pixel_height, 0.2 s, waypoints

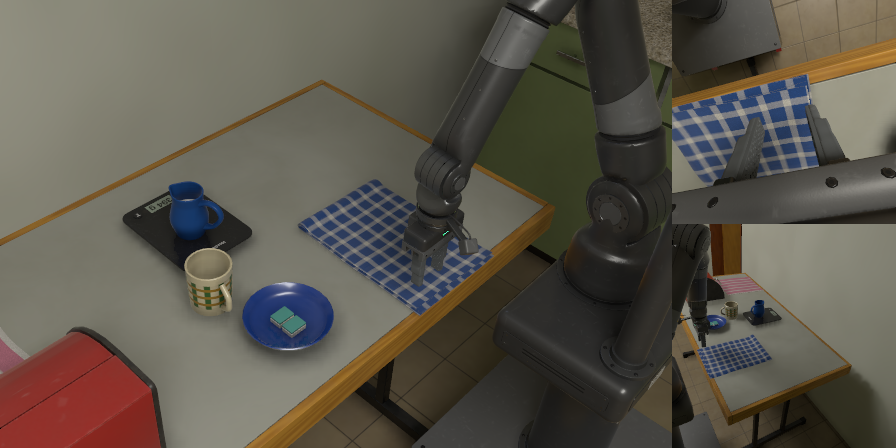R 210 1004 1037, 1 100 0, -69 1 -72, 46. Camera 1077, 3 66 75, 100 -5 0

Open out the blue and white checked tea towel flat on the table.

R424279048500501500500
